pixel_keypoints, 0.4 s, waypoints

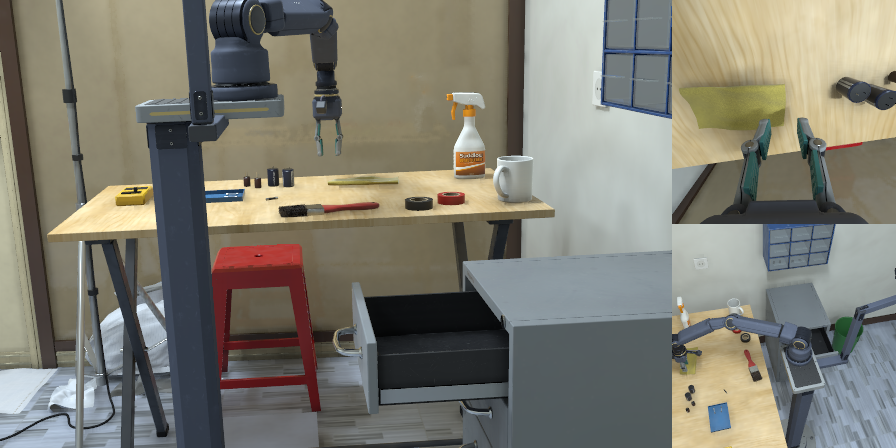R -18 -194 2054, 4 97 23, -99 2 11, 34. Camera 1090, -4 -97 -23

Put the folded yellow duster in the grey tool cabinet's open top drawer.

R491359507504426508486427508
